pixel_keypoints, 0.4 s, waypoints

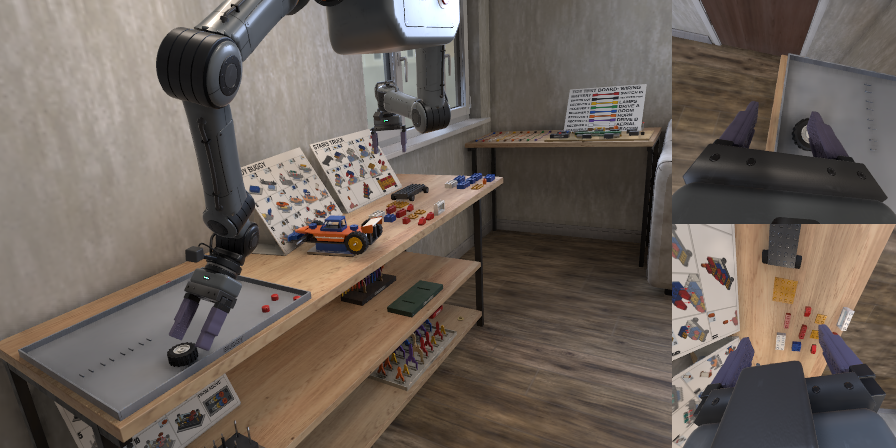R 200 -275 1762, 11 95 29, 95 -1 -31, 94. L -266 207 874, -35 88 -32, -79 -9 60, 69. Base. Camera 1250, -11 -95 -29

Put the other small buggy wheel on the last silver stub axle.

R550339500 L368570536327648536354665538 B500500500
